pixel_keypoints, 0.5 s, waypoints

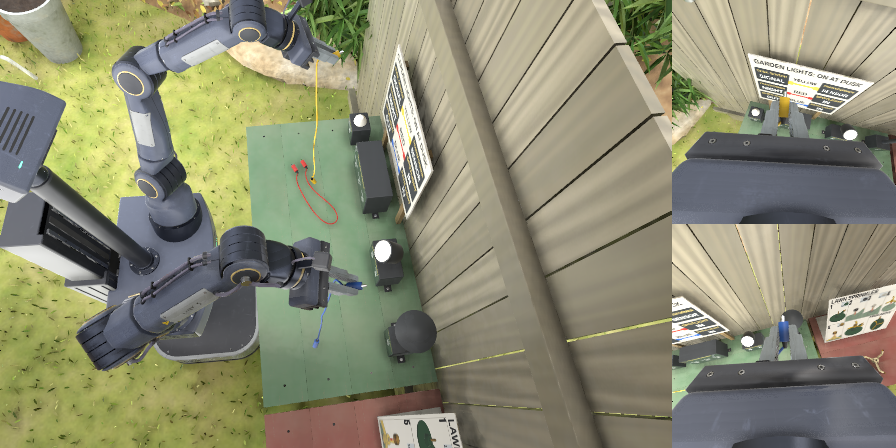R 26 111 739, 73 29 62, -3 92 -39, 14. L -12 -395 947, 72 4 70, 30 88 -36, 14. Base. Camera 1315, 5 -39 -92

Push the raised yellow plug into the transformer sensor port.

R471550526520559522521575530 L458186542500219535498210530 B500500500
